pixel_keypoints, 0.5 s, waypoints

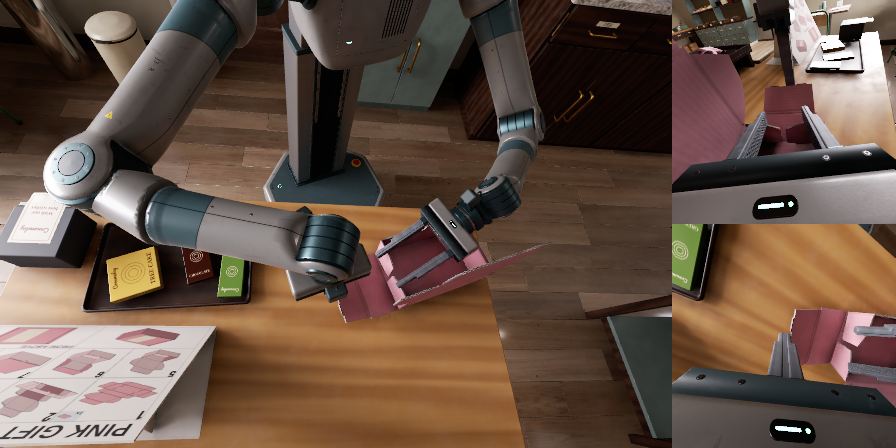R -13 135 618, -2 41 91, 94 -31 15, 0. L 118 93 643, -82 57 10, -50 -78 37, 65. Base. Camera 1482, 11 -43 -90

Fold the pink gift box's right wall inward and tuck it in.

R492574489488598492500592492 L600518509542539513567593510 B500500500
